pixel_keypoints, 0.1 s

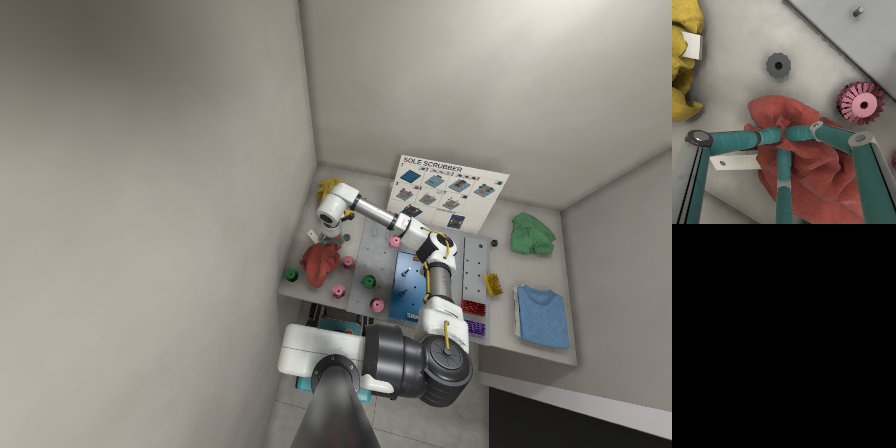R -16 72 1136, 0 40 92, -8 91 -40, 3, tips 0 -8 197, 7 3 197, -8 5 197. Base. Camera 1918, 0 -40 -92

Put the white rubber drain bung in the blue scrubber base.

R494506480495516484494528480t500515494i480489490m521488490 B500500500
